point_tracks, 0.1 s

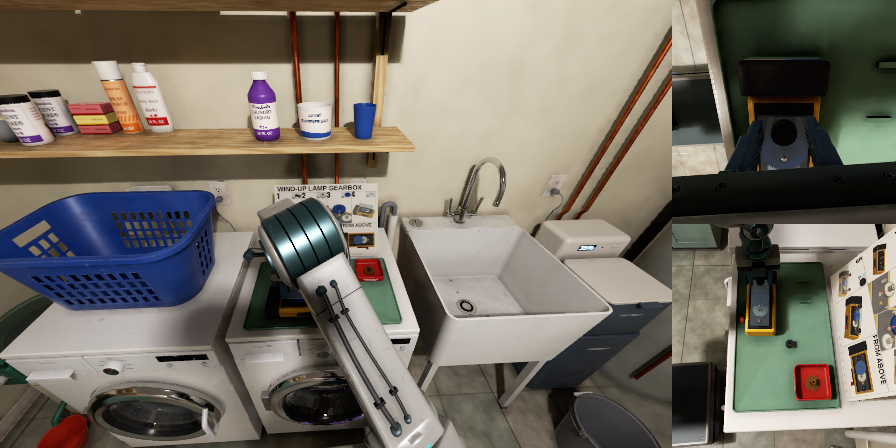R -161 205 796, 0 82 57, -11 -57 82, 42. Base. Camera 715, 0 -82 -57
0: (279.4, 259.6, 0.728)
1: (283.6, 295.5, 0.771)
2: (284.6, 280.3, 0.822)
base: (0.000, 0.000, 0.000)

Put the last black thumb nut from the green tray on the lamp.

0: (279.6, 259.5, 0.728)
1: (284.0, 295.4, 0.771)
2: (284.5, 280.2, 0.821)
